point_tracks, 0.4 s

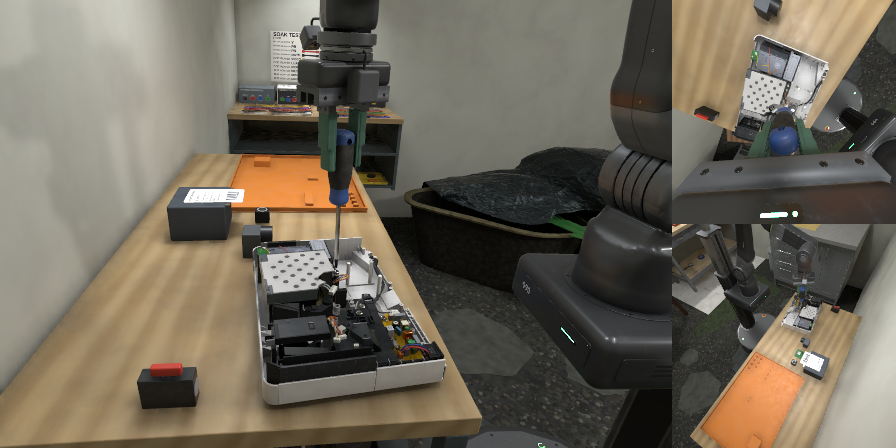R 7 -86 535, -4 91 42, 79 -22 57, 32. Camera 379, 5 -91 -41
0: (344.8, 60.3, 0.485)
1: (324.1, 160.6, 0.520)
2: (355.2, 155.4, 0.550)

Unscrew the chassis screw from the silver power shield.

0: (345.7, 60.0, 0.486)
1: (325.0, 156.1, 0.539)
2: (356.9, 159.1, 0.532)
